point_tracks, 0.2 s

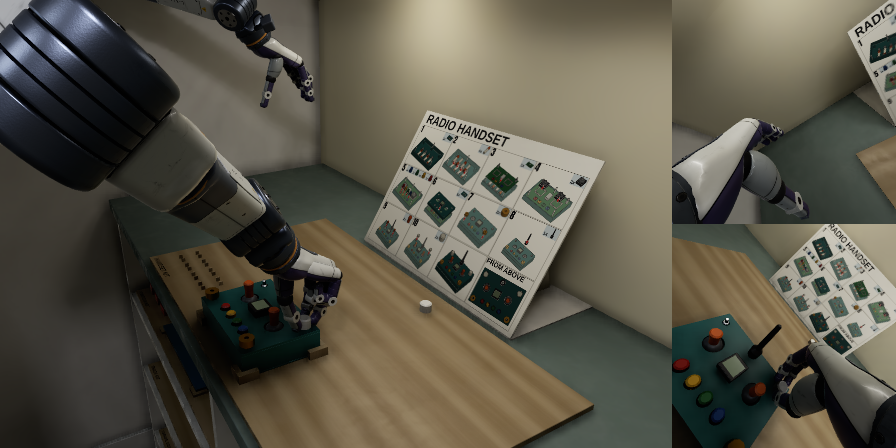R -47 136 812, 1 92 40, 64 -31 70, 11, tips 15 33 124, 24 58 125, 6 60 125, -10 42 56, -22 42 51. L -108 -280 1262, 1 92 40, -82 23 -52, 96, tips 15 12 123, 21 -106 124, 4 -106 125, -13 -106 122, -28 -104 102. Base. Camera 509, 0 -92 -39
0: (299.6, 241.7, 0.764)
1: (295.0, 321.6, 0.801)
2: (309.5, 312.6, 0.822)
3: (0.015, 0.033, 0.124)
4: (0.024, 0.058, 0.125)
5: (0.006, 0.060, 0.125)
6: (-0.010, 0.042, 0.056)
7: (-0.022, 0.042, 0.051)
10: (284.4, 42.3, 1.214)
11: (263.7, 101.3, 1.232)
12: (308.5, 95.3, 1.292)
13: (0.015, 0.012, 0.123)
14: (0.021, -0.106, 0.124)
15: (0.004, -0.106, 0.125)
16: (-0.013, -0.106, 0.122)
17: (-0.028, -0.104, 0.102)
base: (0.000, 0.000, 0.000)

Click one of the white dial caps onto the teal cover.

0: (300.4, 249.6, 0.769)
1: (297.7, 327.1, 0.809)
2: (307.2, 321.2, 0.823)
3: (0.017, 0.059, 0.114)
4: (0.022, 0.048, 0.121)
5: (0.006, 0.049, 0.120)
6: (-0.010, 0.043, 0.056)
7: (-0.021, 0.042, 0.051)
10: (285.2, 42.7, 1.215)
11: (264.4, 101.6, 1.232)
12: (309.2, 95.7, 1.293)
base: (0.000, 0.000, 0.001)
